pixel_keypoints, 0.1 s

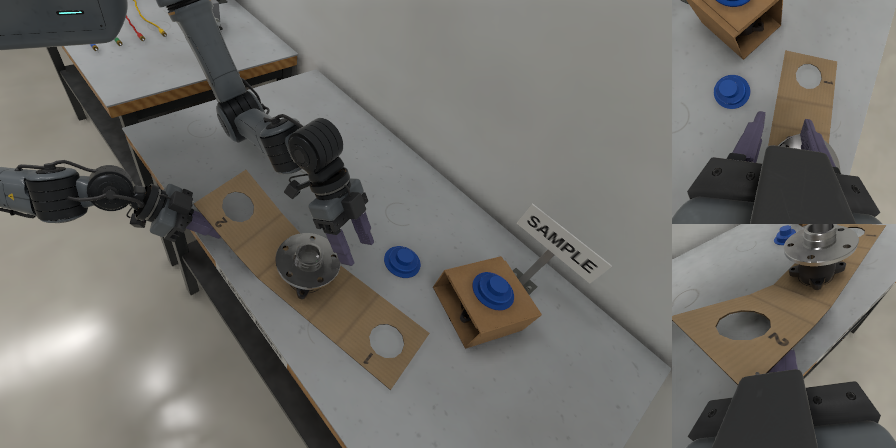R -243 13 817, 74 37 56, 7 79 -61, 0. L 37 44 735, 33 82 47, -61 57 -55, 52. Base. Camera 710, 14 -61 -78

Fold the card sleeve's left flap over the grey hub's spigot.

R325474500 L523486484529586491551549491 B500500500
